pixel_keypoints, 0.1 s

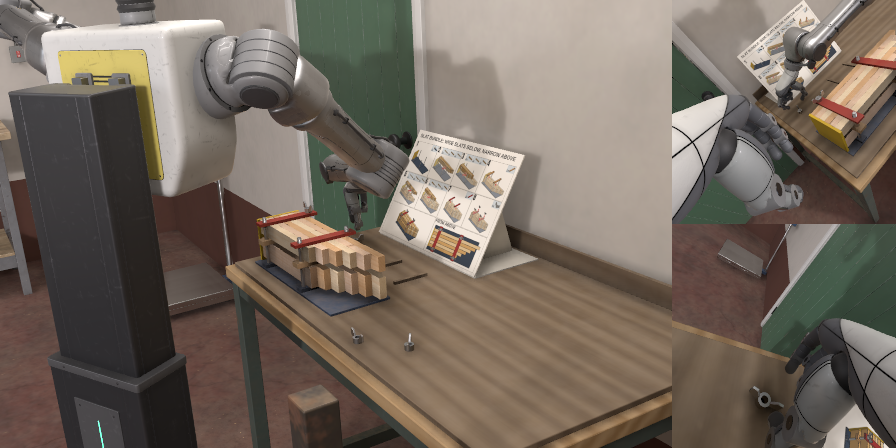R 50 2 2096, 8 95 31, -12 -30 95, 32, tips 14 17 124, 16 84 126, 7 47 80, -10 44 72. L -345 -207 2020, 9 97 21, -99 12 -11, 40, tips 14 -23 135, 24 -79 136, 6 -79 135, -11 -79 132. Base. Camera 716, -8 -95 -31

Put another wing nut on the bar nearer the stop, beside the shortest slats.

R514434500519503503516496498t502508498i501490498m500500500r500500500 L359307500351380500377376501t500500500i500500500m500501500
